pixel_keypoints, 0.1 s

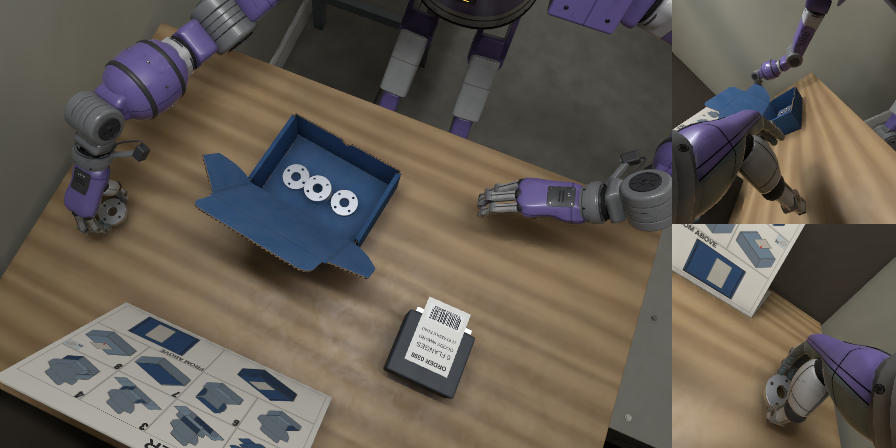R -432 -20 1016, 0 29 96, -52 82 -25, 47, tips 15 11 125, 24 72 125, 6 74 126, -10 42 58. L 308 -30 937, -25 23 94, 95 26 19, 89, tips 15 5 124, 21 -99 125, 4 -99 125, -13 -99 122. Base. Camera 1792, -1 -29 -96

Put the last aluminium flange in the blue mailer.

R246450499284466497267499501t500508500i499497500m500496499r500500500 L715443500698484500646461501t500500500i500501500m500500500r500500500
